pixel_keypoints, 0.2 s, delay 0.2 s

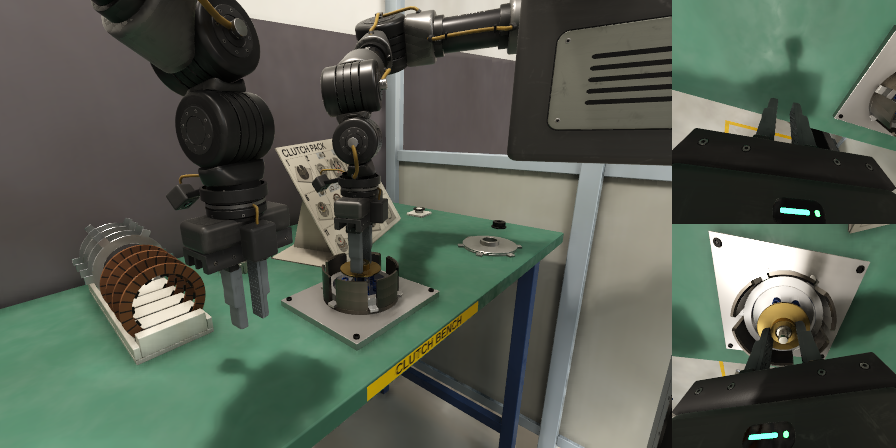R 45 66 634, 4 96 29, 42 -28 86, 33. L -102 103 424, 4 96 29, 66 -25 71, 19. Base. Camera 328, -4 -96 -29

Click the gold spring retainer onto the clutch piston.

R522470507523570529526564485 L401482500 B500500500
